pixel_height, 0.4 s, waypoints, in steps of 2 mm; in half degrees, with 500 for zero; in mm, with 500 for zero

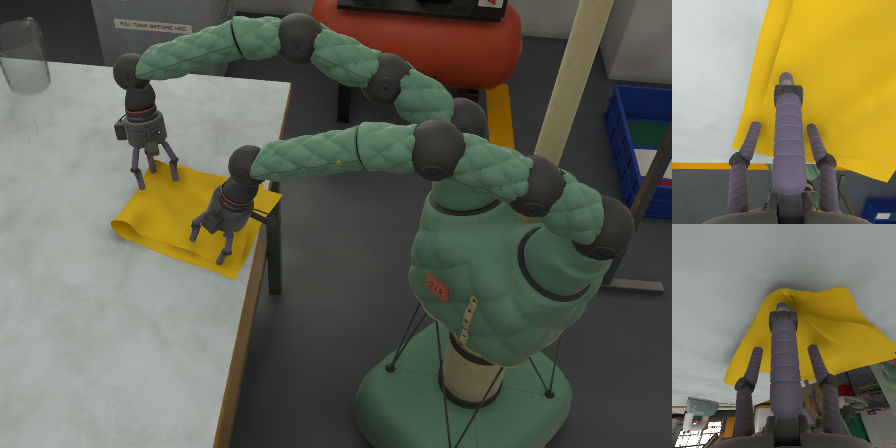R -348 1182 1215, 11 96 -26, 61 13 78, 71. L -204 1188 1031, -34 94 3, -39 -18 91, 72. Camera 2027, 3 73 68, 100 -4 0

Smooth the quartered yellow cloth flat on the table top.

R155174422500500500499 L213245417500500500500
